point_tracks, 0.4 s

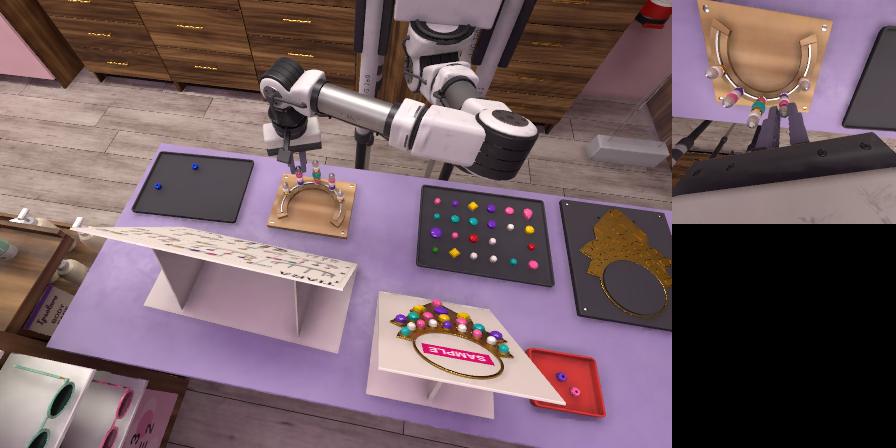R -86 -130 787, 1 50 87, -98 16 -7, 13. Base. Camera 714, -1 -49 -87
0: (290.3, 127.1, 0.683)
1: (304.2, 164.9, 0.788)
2: (289.7, 167.0, 0.785)
base: (0.000, 0.000, 0.000)

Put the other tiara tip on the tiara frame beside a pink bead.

0: (290.9, 130.1, 0.690)
1: (301.7, 167.6, 0.795)
2: (293.1, 168.9, 0.793)
